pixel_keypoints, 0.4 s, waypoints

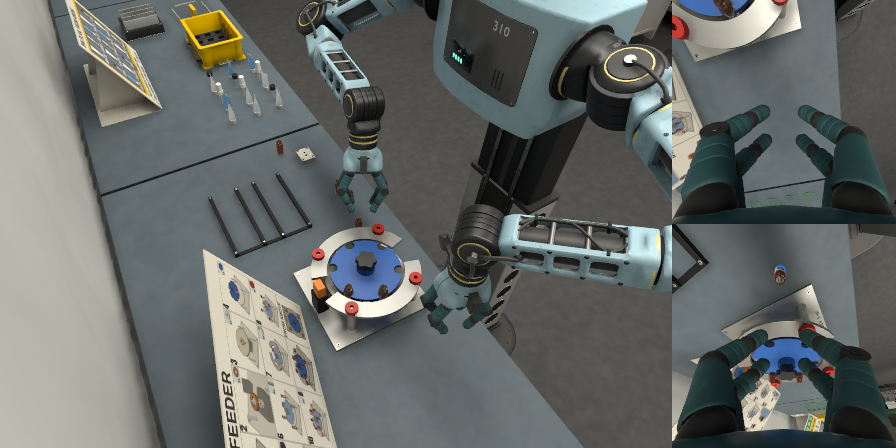R 59 -47 1037, 2 87 48, 100 -1 -2, 32, tips 18 -24 131, 19 24 131, -19 24 131, -19 -24 131. L 202 160 810, 2 65 76, 98 -17 12, 28, tips 19 22 131, 19 -22 132, -19 -22 131, -19 22 131. Base. Camera 1753, -2 -65 -76

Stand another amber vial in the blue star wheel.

R522410561512481557534480559t500500500i500500500m500500500r500500500 L627578500628632500600641500t500500500i500499500m500500500r500499500 B500500500
